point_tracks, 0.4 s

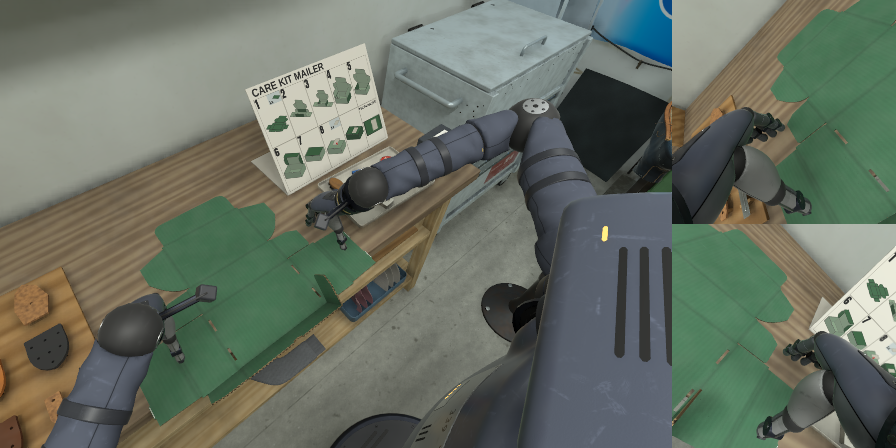R -23 20 833, 2 67 74, -71 -51 48, 94, tips 15 -7 124, 21 101 126, 4 102 126, -13 102 121, -28 100 105. L -310 203 669, 0 68 73, 58 59 -56, 93, tips 15 7 124, 21 -102 125, 4 -101 125, -13 -102 122, -28 -101 104. Base. Camera 1578, 4 -63 -78
0: (322.9, 193.7, 0.744)
1: (343.0, 244.7, 0.806)
2: (308.6, 219.0, 0.860)
3: (0.015, -0.007, 0.124)
4: (0.021, 0.101, 0.126)
5: (0.004, 0.102, 0.126)
6: (-0.013, 0.102, 0.121)
7: (-0.028, 0.100, 0.105)
10: (142.7, 298.1, 0.581)
11: (178.5, 356.6, 0.637)
12: (158.7, 310.0, 0.701)
13: (0.015, 0.007, 0.124)
14: (0.021, -0.102, 0.125)
15: (0.004, -0.101, 0.125)
16: (-0.013, -0.102, 0.122)
17: (-0.028, -0.101, 0.104)
base: (0.000, 0.000, 0.000)

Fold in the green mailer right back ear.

0: (325.0, 194.1, 0.739)
1: (344.7, 245.3, 0.802)
2: (310.1, 219.2, 0.855)
4: (0.021, 0.101, 0.125)
6: (-0.013, 0.101, 0.121)
7: (-0.028, 0.101, 0.105)
10: (143.9, 299.4, 0.576)
11: (179.6, 358.0, 0.633)
12: (159.5, 310.9, 0.695)
13: (0.015, 0.007, 0.125)
14: (0.021, -0.101, 0.125)
16: (-0.013, -0.101, 0.122)
17: (-0.028, -0.102, 0.104)
base: (-0.042, 0.000, -0.017)
